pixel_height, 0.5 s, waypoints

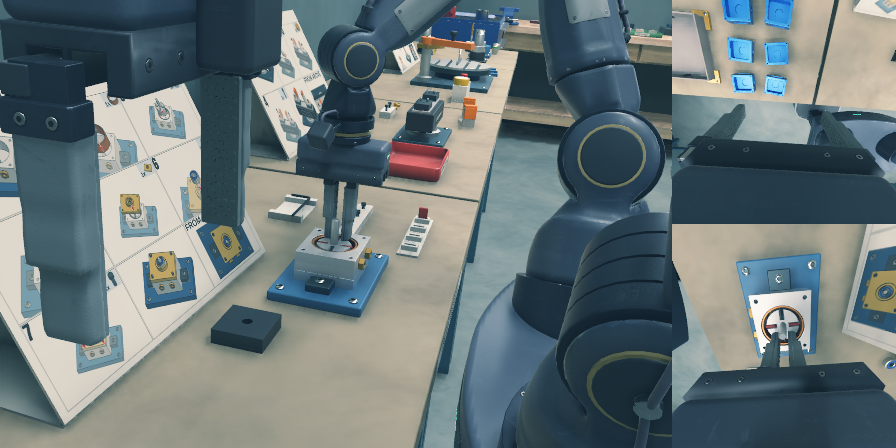R 26 335 836, 0 100 0, -96 0 27, 11. L -65 119 268, 0 100 0, 28 0 96, 110. Base. Camera 402, 2 36 93, 100 -7 0

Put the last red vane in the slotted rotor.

R338222076500501500501 L163242284500500500500 B500500500
